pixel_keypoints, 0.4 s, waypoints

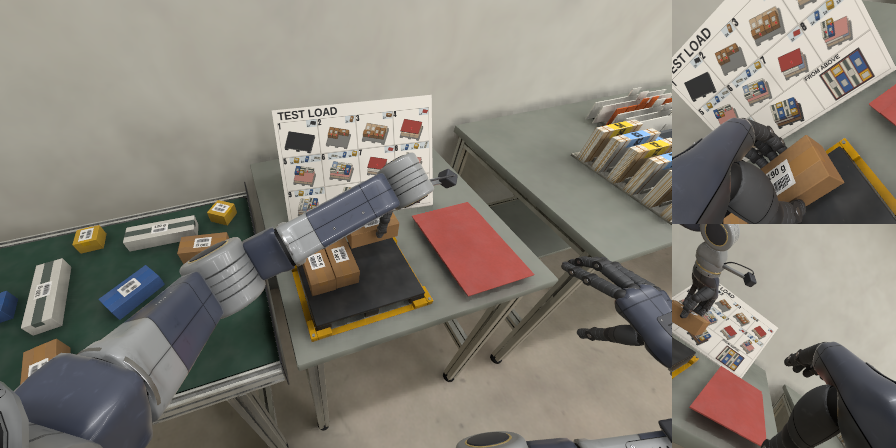R 404 127 527, -22 0 98, -22 -97 -5, 96, tips 15 -12 123, 21 106 124, 4 106 125, -13 107 122, -28 104 102. L 86 -5 707, 0 68 73, 28 70 -66, 49, tips 14 -14 124, 21 -79 125, 4 -79 125, -13 -79 122, -28 -75 109. Base. Camera 642, -1 -68 -73

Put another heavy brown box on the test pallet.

R828645493745661495731562495t500500500i500500500m500500500r500500500 L541432496540508504531482490t500486498i499506500m499505499r500502499l500500500 B507487500
